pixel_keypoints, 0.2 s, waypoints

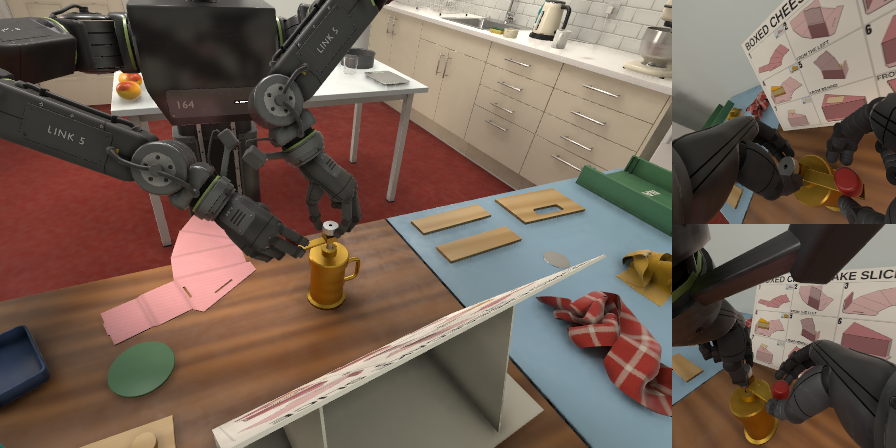R -64 22 569, 51 33 79, 62 50 -61, 24, tips 13 21 104, 20 58 106, 5 57 105, -8 34 56, -18 33 50. L -8 4 591, -6 80 59, -94 -24 23, 21, tips 14 -21 104, 20 -53 105, 5 -55 105, -8 -34 56, -18 -33 50. Base. Camera 1316, 7 -80 -59

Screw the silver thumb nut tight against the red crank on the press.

R401477500450510498464531503t500500500i500500500m500500500r500500500l500500500 L497399501486492513500509492t499497500i500501500m500502500r500500500l500500499 B500500500
